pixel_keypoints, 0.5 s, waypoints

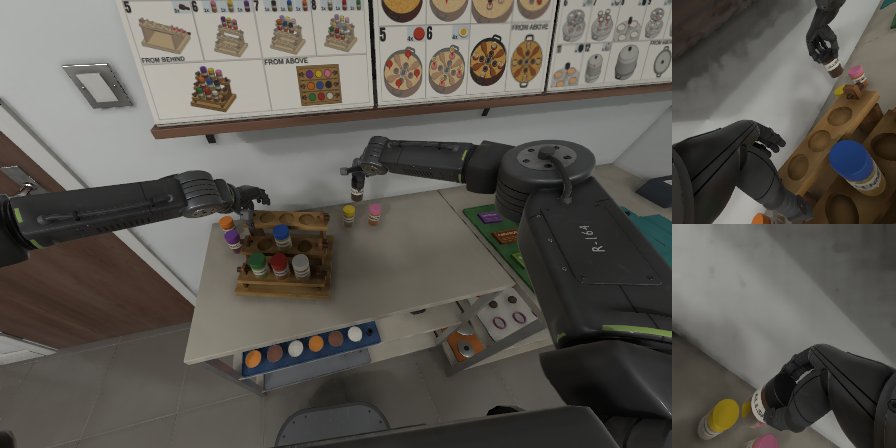R 68 -133 717, -3 58 82, -13 -81 57, 36, tips 12 14 104, 19 62 106, 4 63 106, -11 55 102, -23 56 91. L -205 -28 600, 4 57 82, -27 80 -54, 72, tips 12 3 105, 17 -82 106, 4 -82 106, -11 -81 102, -23 -82 89. Base. Camera 620, 0 -68 -73

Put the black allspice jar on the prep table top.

R528432654525475643523462627t501518496i499488498m500492498r500500500l500500500 L428454477433521481450480480t500500500i501500500m499500500r500500500l500500500 B500500500
